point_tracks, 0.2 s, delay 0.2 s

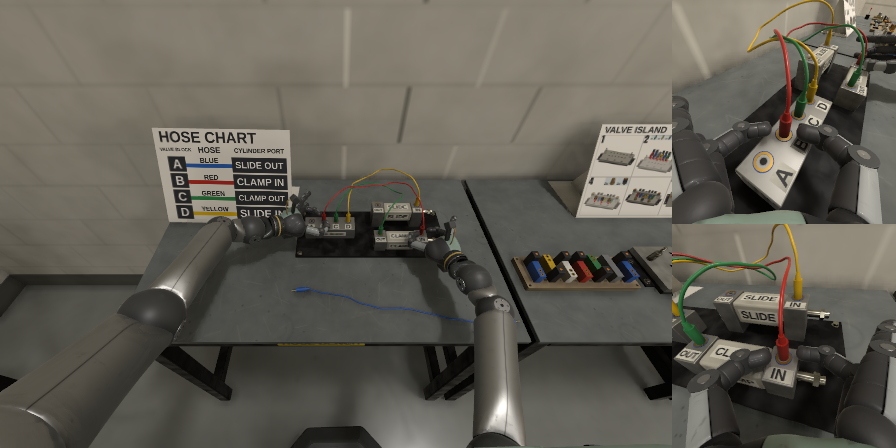R 259 20 852, -26 -48 84, 96 -21 18, 25, tips 0 -22 128, 23 101 131, 0 20 131, -23 101 131. L -37 -19 885, 82 -15 56, 51 65 -57, 26, tips 0 22 129, 23 -101 130, 0 -21 131, -23 -98 133. Base. Camera 721, 0 -66 -75
0: (444.3, 252.0, 0.751)
1: (414.2, 231.2, 0.848)
2: (427.8, 228.0, 0.856)
3: (0.000, -0.022, 0.128)
4: (0.023, 0.101, 0.131)
5: (0.000, 0.020, 0.131)
6: (-0.023, 0.101, 0.131)
10: (288.2, 222.7, 0.818)
11: (326.7, 221.6, 0.872)
12: (319.6, 212.4, 0.898)
13: (0.000, 0.022, 0.129)
14: (0.023, -0.101, 0.130)
15: (0.000, -0.021, 0.131)
16: (-0.023, -0.098, 0.133)
base: (0.000, 0.000, 0.000)

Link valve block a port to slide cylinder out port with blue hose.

0: (445.0, 252.4, 0.748)
1: (414.7, 231.5, 0.845)
2: (428.4, 228.3, 0.853)
3: (0.000, -0.023, 0.129)
4: (0.023, 0.102, 0.129)
5: (0.000, 0.021, 0.131)
6: (-0.023, 0.103, 0.128)
10: (287.4, 222.9, 0.815)
11: (326.1, 221.9, 0.869)
12: (318.9, 212.6, 0.895)
13: (0.000, 0.023, 0.129)
14: (0.023, -0.102, 0.129)
15: (0.000, -0.022, 0.131)
16: (-0.023, -0.103, 0.128)
